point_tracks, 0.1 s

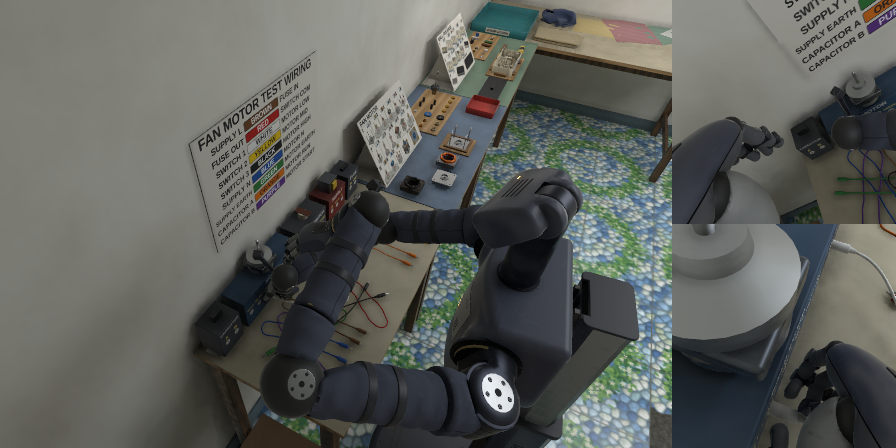R -206 225 1367, -53 66 54, 43 -34 84, 13, tips 17 27 107, 17 67 108, 7 44 74, -10 40 66, -21 40 59. L -36 78 943, -1 71 70, 93 27 -25, 96, tips 15 12 123, 21 -106 124, 4 -106 125, -13 -107 122, -28 -104 102. Camera 1166, 1 -71 -70
0: (287.1, 272.3, 1.302)
1: (266.1, 297.7, 1.353)
2: (272.0, 292.7, 1.381)
3: (0.017, 0.027, 0.107)
4: (0.017, 0.067, 0.108)
5: (0.007, 0.044, 0.074)
6: (-0.010, 0.040, 0.066)
7: (-0.021, 0.040, 0.059)
10: (317.3, 219.5, 0.859)
11: (343.5, 267.2, 0.928)
12: (293.9, 251.8, 0.958)
13: (0.015, 0.012, 0.123)
14: (0.021, -0.106, 0.124)
15: (0.004, -0.106, 0.125)
16: (-0.013, -0.107, 0.122)
17: (-0.028, -0.104, 0.102)

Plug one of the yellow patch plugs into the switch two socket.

0: (291.8, 268.4, 1.291)
1: (270.3, 294.3, 1.342)
2: (276.3, 289.2, 1.370)
4: (0.018, 0.066, 0.108)
5: (0.007, 0.044, 0.075)
10: (317.5, 219.4, 0.859)
11: (343.6, 267.2, 0.928)
12: (294.0, 251.7, 0.958)
